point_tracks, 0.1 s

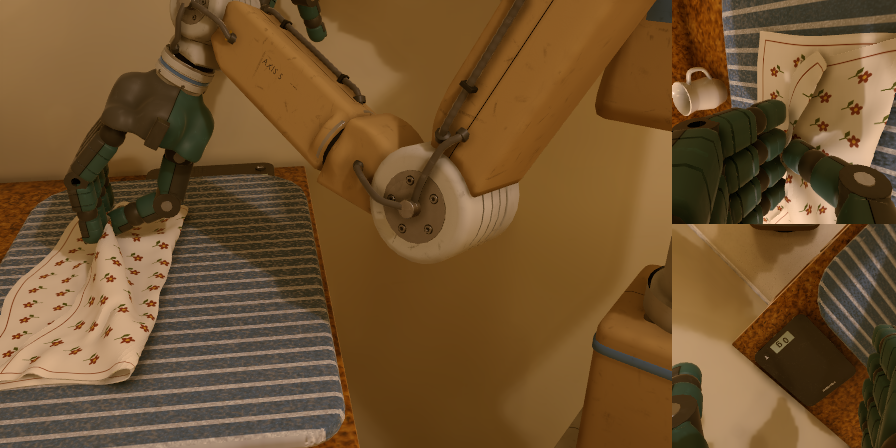R -90 -274 1066, 2 89 46, -62 37 -69, 156, tips 0 -96 181, 43 93 184, 14 93 184, -14 93 184, -43 93 184. L -264 -16 847, -52 78 34, 84 42 34, 0, tips 0 12 180, 43 -9 184, 14 -9 184, -14 -9 184, -43 -8 184. Camera 515, -1 -89 -46
0: (269.3, -49.1, 1.010)
1: (312.6, 26.2, 1.127)
2: (230.9, 49.5, 1.005)
3: (0.000, -0.096, 0.181)
4: (0.043, 0.093, 0.184)
5: (0.014, 0.093, 0.184)
6: (-0.014, 0.093, 0.184)
7: (-0.043, 0.093, 0.184)
10: (154.6, 124.9, 0.806)
11: (117.7, 213.3, 0.850)
12: (101.5, 206.1, 0.843)
13: (0.000, 0.012, 0.180)
14: (0.043, -0.009, 0.184)
15: (0.014, -0.009, 0.184)
16: (-0.014, -0.009, 0.184)
17: (-0.043, -0.008, 0.184)

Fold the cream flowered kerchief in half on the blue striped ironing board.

0: (269.2, -49.0, 1.010)
1: (312.5, 26.2, 1.126)
2: (230.9, 49.6, 1.005)
10: (151.5, 123.7, 0.805)
11: (124.9, 216.8, 0.853)
12: (88.1, 200.5, 0.837)
13: (0.000, 0.030, 0.180)
14: (0.043, -0.022, 0.183)
15: (0.014, -0.027, 0.184)
16: (-0.014, -0.027, 0.184)
17: (-0.043, -0.021, 0.183)
